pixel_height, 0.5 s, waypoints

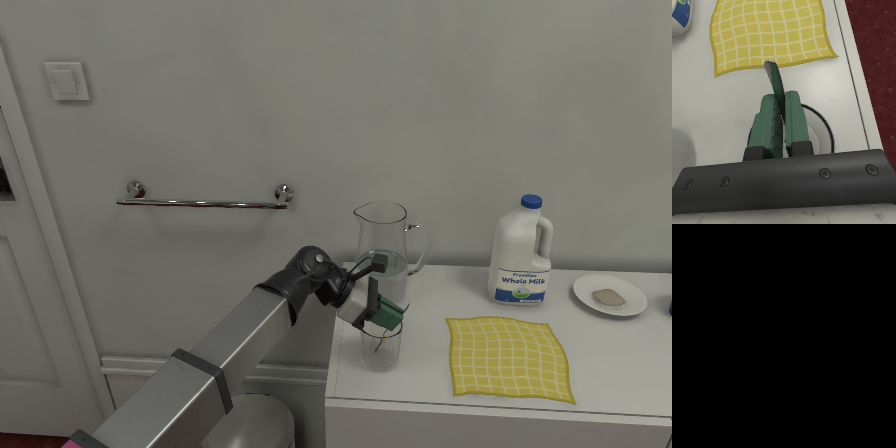R 94 652 787, 84 54 -8, -9 -1 -100, 7. Camera 759, -1 50 87, 100 2 0

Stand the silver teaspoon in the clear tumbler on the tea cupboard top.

R391320099500500500501
